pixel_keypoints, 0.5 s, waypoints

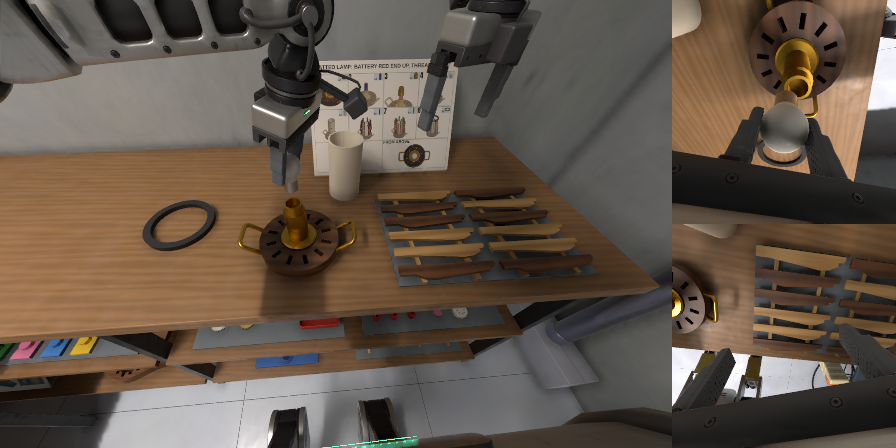R 191 -175 362, 0 67 74, 91 -30 27, 110. L -84 -94 385, -22 60 77, -33 70 -63, 43. Base. Head -5 48. Camera 424, 0 -67 -74

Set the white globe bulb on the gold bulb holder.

R658182497 L457328514445448509458419503 B500500500
